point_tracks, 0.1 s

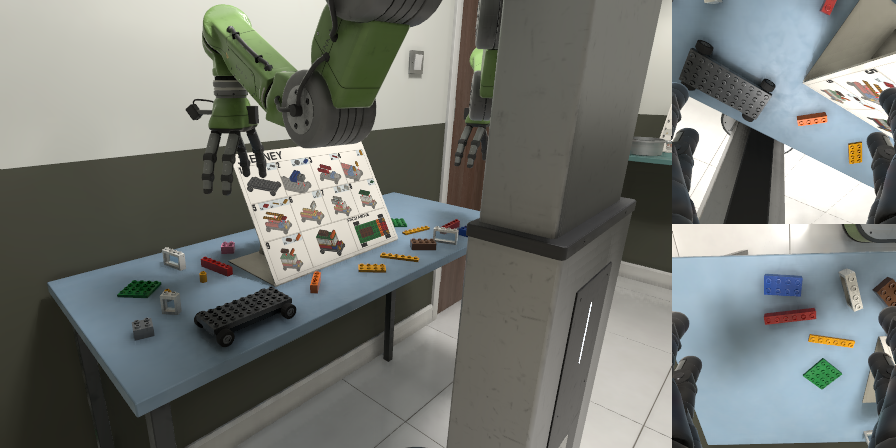R 390 -178 1176, -1 95 30, -72 21 -66, 126, tips 18 -74 147, 18 74 147, -18 74 147, -18 -74 147. L -188 -87 818, 0 95 31, 27 -30 92, 126, tips 18 74 147, 18 -74 147, -18 -74 147, -18 74 147. Base. Camera 413, 0 -95 -31
0: (482.0, 113.1, 1.140)
1: (490.0, 155.4, 1.225)
2: (463.2, 161.1, 1.128)
3: (0.018, -0.074, 0.147)
4: (0.018, 0.074, 0.147)
5: (-0.018, 0.074, 0.147)
6: (-0.018, -0.074, 0.147)
10: (231.5, 112.7, 0.781)
11: (253.3, 170.3, 0.885)
12: (216.6, 186.1, 0.751)
13: (0.018, 0.074, 0.147)
14: (0.018, -0.074, 0.147)
15: (-0.018, -0.074, 0.147)
16: (-0.018, 0.074, 0.147)
base: (0.000, 0.000, 0.000)

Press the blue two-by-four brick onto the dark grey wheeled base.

0: (482.0, 113.0, 1.140)
1: (490.2, 155.2, 1.225)
2: (463.3, 161.2, 1.129)
10: (211.7, 117.0, 0.753)
11: (231.4, 175.9, 0.859)
12: (201.2, 193.5, 0.721)
